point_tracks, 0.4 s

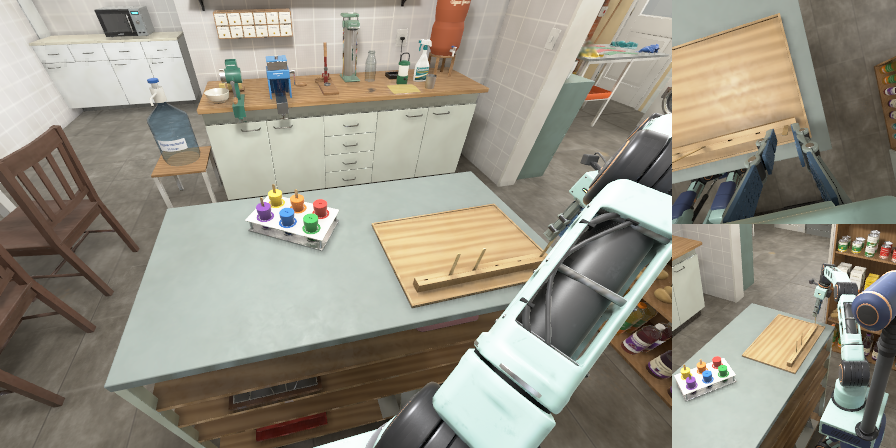R 573 19 738, -4 63 78, 97 -15 17, 28. Base. Camera 643, 0 -74 -67
0: (592.5, 197.8, 0.645)
1: (550.2, 231.9, 0.734)
2: (565.9, 229.0, 0.743)
base: (0.000, 0.000, 0.000)

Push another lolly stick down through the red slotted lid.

0: (588.6, 203.0, 0.655)
1: (547.4, 235.9, 0.744)
2: (562.9, 233.0, 0.752)
